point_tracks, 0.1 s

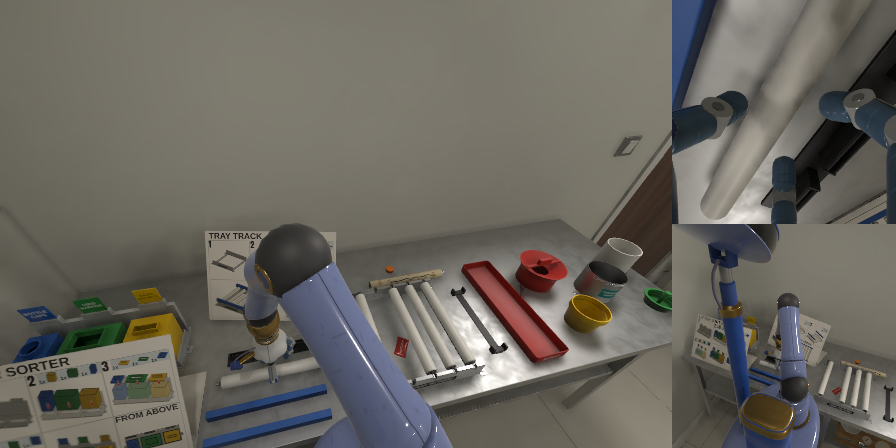R -170 389 777, 0 79 62, -20 -61 77, 54, tips 0 -35 147, 30 17 147, -30 18 146. Base. Camera 828, 0 -79 -61
0: (267.8, 339.9, 0.703)
1: (274.4, 376.2, 0.749)
2: (273.6, 349.9, 0.805)
3: (0.000, -0.035, 0.147)
4: (0.030, 0.017, 0.147)
5: (-0.030, 0.018, 0.146)
base: (0.000, 0.000, 0.000)

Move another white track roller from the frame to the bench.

0: (279.8, 332.3, 0.701)
1: (284.0, 369.9, 0.745)
2: (285.7, 343.0, 0.804)
3: (0.000, -0.036, 0.147)
4: (0.031, 0.018, 0.147)
5: (-0.031, 0.018, 0.146)
